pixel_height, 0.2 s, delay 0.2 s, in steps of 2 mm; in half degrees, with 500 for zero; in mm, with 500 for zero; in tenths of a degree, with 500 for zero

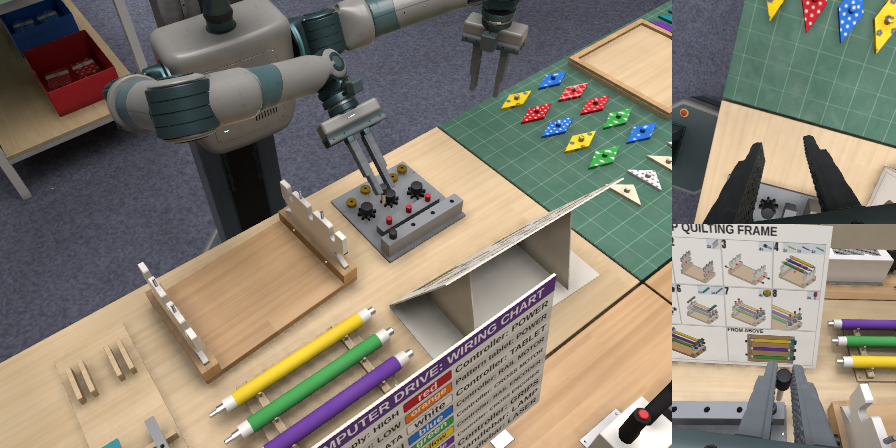R 47 841 811, 42 64 -64, -87 8 -49, 16. L 303 843 1122, 0 100 0, 86 0 -51, 45. Base. Camera 1902, -4 76 65, 100 6 0

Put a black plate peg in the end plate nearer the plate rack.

R348188548522516497484 L484086530500500500500 B500500500
